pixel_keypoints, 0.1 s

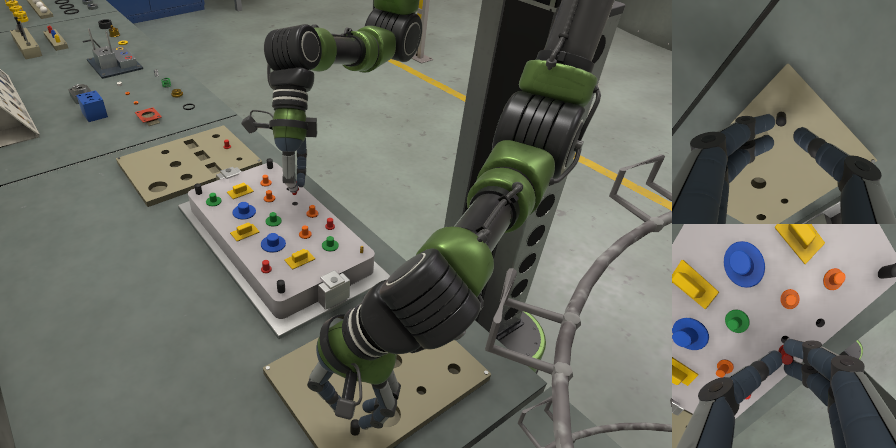R -78 -79 1003, 0 76 65, 9 -65 75, 0, tips 0 -10 145, 12 9 147, -12 6 146. L 22 233 685, 0 77 64, -96 -17 20, 18, tips 0 18 145, 12 -17 147, -12 -17 146. Base. Camera 668, 0 -77 -64

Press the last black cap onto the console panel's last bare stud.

R454365510456453509458441513t500503498i500496498m500498499 L519703523501781521532793520t500499500i500500499m500500500 B500500500
